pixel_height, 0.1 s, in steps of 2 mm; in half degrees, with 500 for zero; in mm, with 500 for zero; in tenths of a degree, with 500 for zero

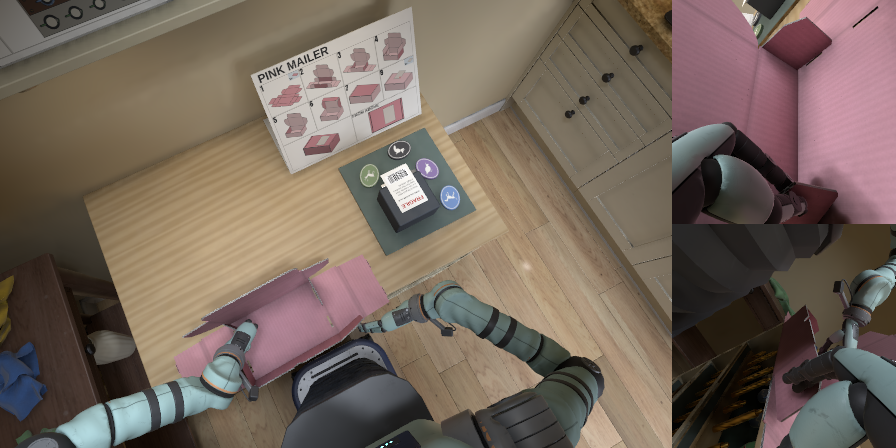R 102 1041 44, -38 92 10, -86 -31 -41, 81, tips 13 -11 103, 18 87 105, 4 90 106. L -217 1022 13, -20 98 9, -40 1 -92, 0, tips 12 -33 104, 14 -41 105, 5 -38 53. Base. Camera 1940, 0 96 27, 100 0 0

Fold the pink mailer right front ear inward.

R372311452500500500500t499499500i500501500m500500499 L247332455499500500500t507463476i509535473m500500500 B500500500
